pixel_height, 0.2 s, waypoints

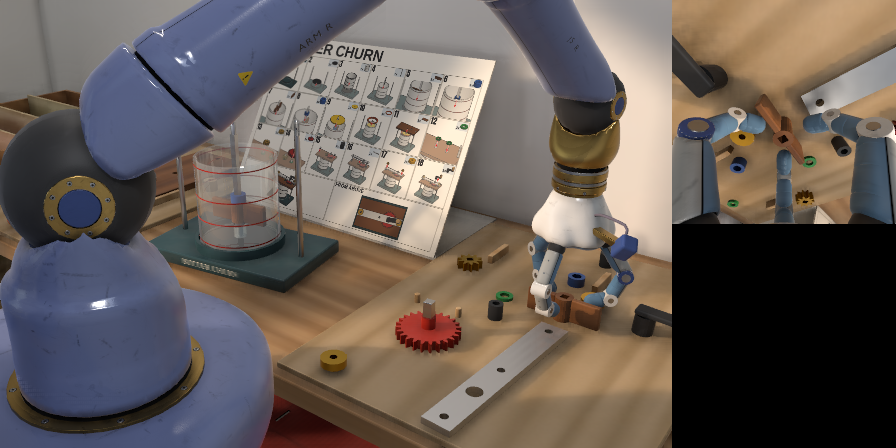R 270 447 789, 0 100 0, -98 0 21, 46, tips 0 -31 132, 27 15 133, -27 15 133. Base. Camera 475, -1 39 92, 100 1 0

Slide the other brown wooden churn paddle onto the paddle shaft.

R562308022500500500499t500500500i500500500m500499500 B500500500
